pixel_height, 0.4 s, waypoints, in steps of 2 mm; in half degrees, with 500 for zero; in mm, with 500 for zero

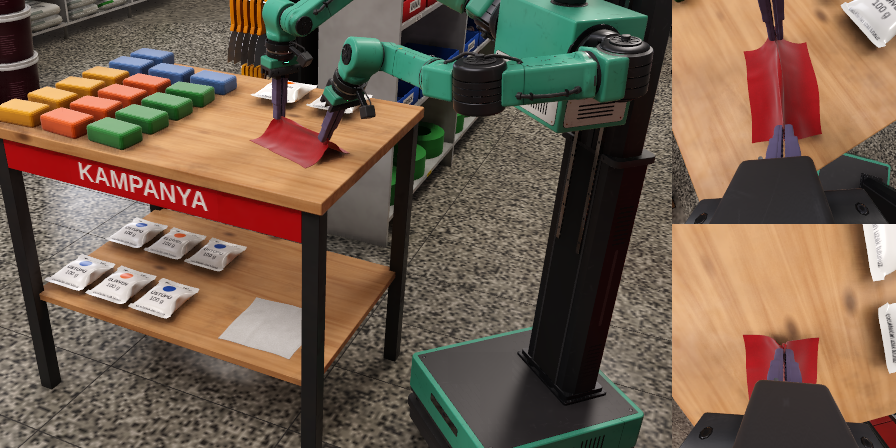R -116 636 1685, -3 100 3, 77 1 63, 2. L -7 634 1554, -29 89 35, 78 1 63, 2. Camera 1502, 1 48 88, 100 -2 0

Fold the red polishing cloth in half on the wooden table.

R272093458500500500501 L319114459499500498502
